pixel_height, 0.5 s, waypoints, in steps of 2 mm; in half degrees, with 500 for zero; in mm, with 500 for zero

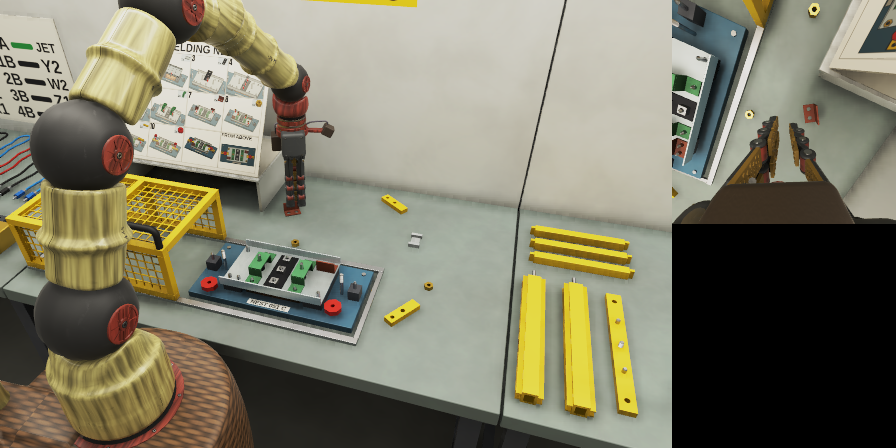R -111 699 1052, -2 100 -5, -14 5 99, 17. Camera 1603, -1 60 80, 100 2 0

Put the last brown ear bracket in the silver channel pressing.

R288186444501486502500
